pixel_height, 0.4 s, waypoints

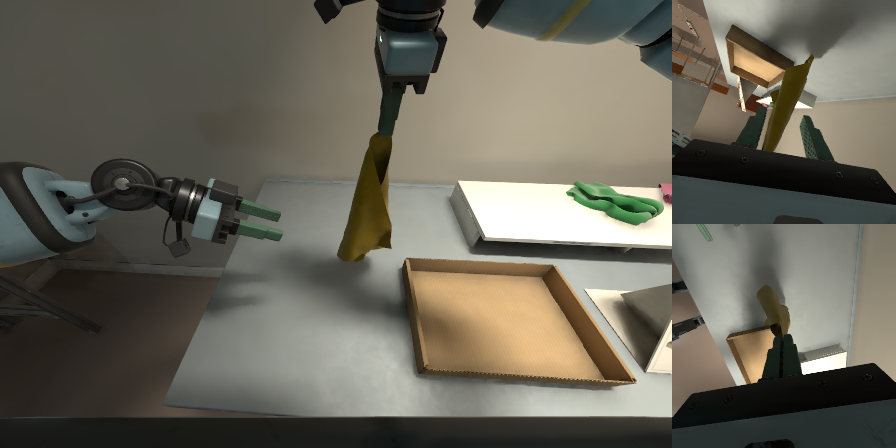R 75 151 352, 0 99 17, 1 -17 99, 2. L -113 313 304, 84 52 14, -24 13 96, 48. Base. Head 0 46. Camera 574, 0 72 70, 100 0 0

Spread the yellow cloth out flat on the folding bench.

R385124423500500500500 L280236226511517485503 B500499500 E498501
